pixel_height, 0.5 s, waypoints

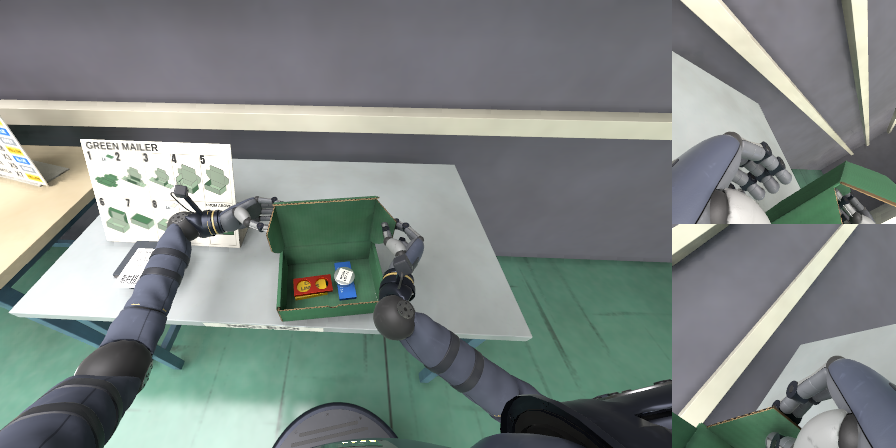R 123 442 392, -38 13 92, 92 1 38, 0, tips 16 40 124, 24 53 125, 9 53 126, -10 43 56, -22 41 51. L -142 440 414, 90 -3 -43, -43 -5 -90, 50, tips 15 -14 124, 21 -79 125, 4 -79 125, -12 -80 121, -27 -82 109. Base. Head -10 48. Camera 625, 0 74 67, 100 0 0

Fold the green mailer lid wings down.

R381227184499534499500t501520492i498492497m496485491r500500500l500500500 L280219186501513500499t500500500m500501500r500500500l500500500 E500500
